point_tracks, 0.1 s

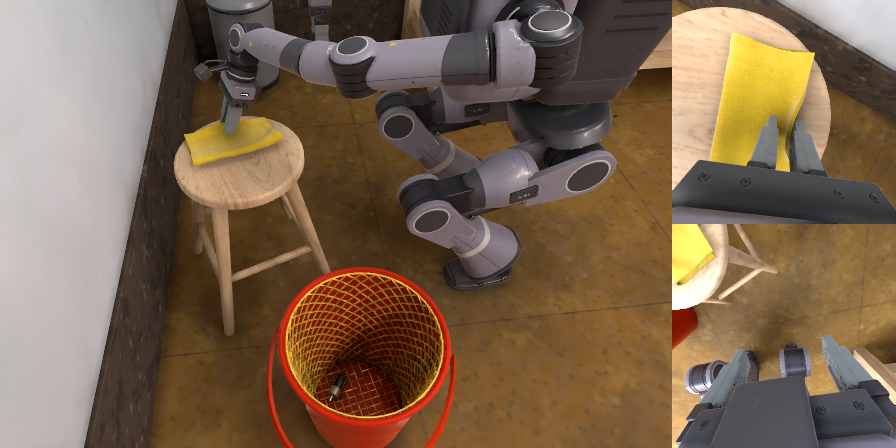R -38 -436 1111, 0 64 76, -12 -76 64, 94. L -248 -229 1098, -33 72 61, -42 -69 59, 19. Camera 1169, 0 -64 -76
0: (317.3, -16.5, 1.019)
1: (321.1, 49.2, 1.074)
2: (316.5, 24.4, 1.147)
10: (238.2, 76.5, 1.024)
11: (225.1, 118.9, 1.109)
12: (229.8, 128.5, 1.086)

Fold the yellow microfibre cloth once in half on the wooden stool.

10: (238.8, 74.8, 1.022)
11: (225.5, 117.4, 1.106)
12: (230.3, 127.0, 1.083)
